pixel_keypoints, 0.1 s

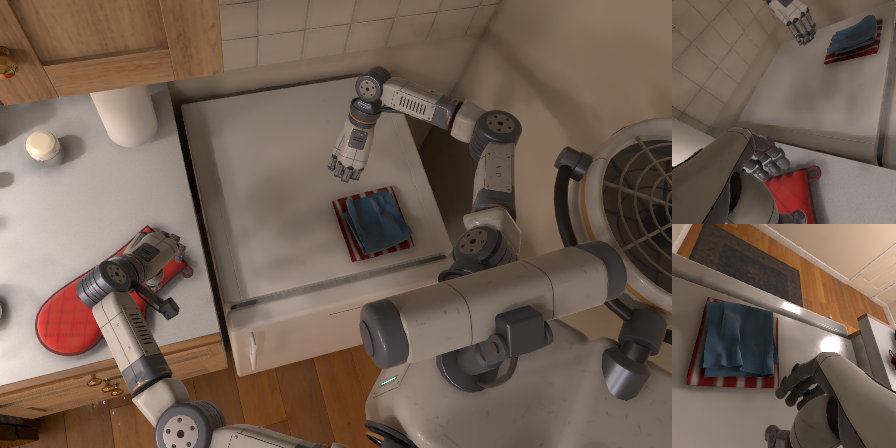R 39 -136 1311, -14 19 97, -23 95 -22, 30, tips 15 24 124, 21 69 125, 4 69 125, -13 69 122, -28 71 109. L -325 89 1107, -14 37 92, -44 81 -39, 48, tips 15 -16 124, 21 -78 125, 4 -79 126, -13 -79 121, -28 -81 109. Camera 1252, 14 -36 -92

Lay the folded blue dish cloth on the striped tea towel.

R525389498519403498513428498t500504500i500498500m500498500r500500500l500500500 L322537500t500500500l500500500
